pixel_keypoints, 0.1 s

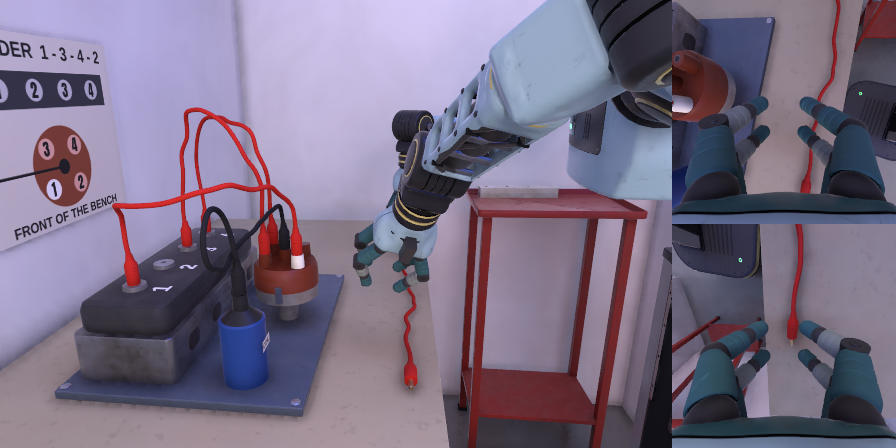R 168 6 1030, 3 96 28, -100 0 10, 32, tips 18 -24 131, 19 24 131, -19 24 131, -19 -24 131. L 72 72 693, -21 63 75, 97 19 11, 32, tips 19 24 131, 19 -24 131, -19 -24 131, -19 24 131. Base. Camera 366, -2 -96 -28

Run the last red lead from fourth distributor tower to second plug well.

R573424498583503497560503498t500500500i500499500m500500500r500500500 L574499486574599461536591467t500500500i500500500m500501500r500500500 B500500500
